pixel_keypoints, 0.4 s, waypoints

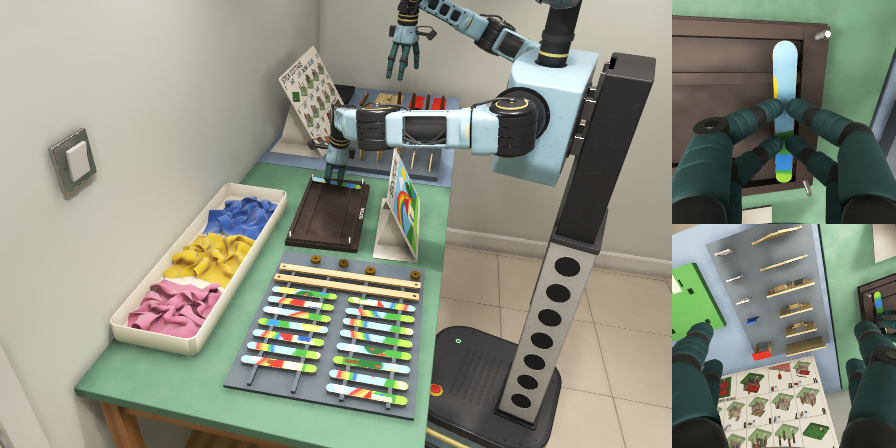R 206 -474 1575, -2 83 56, -48 48 -74, 112, tips 19 -66 131, 19 66 131, -19 66 131, -19 -66 131. L -4 -135 1552, -11 71 69, 15 -68 72, 1, tips 19 9 129, 19 -8 129, -19 -8 129, -19 9 130. Base. Camera 798, 2 -83 -56

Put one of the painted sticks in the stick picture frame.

R569208500 L502385499499427503497438497t500506502i500493502m500493502r500507502 B500500500
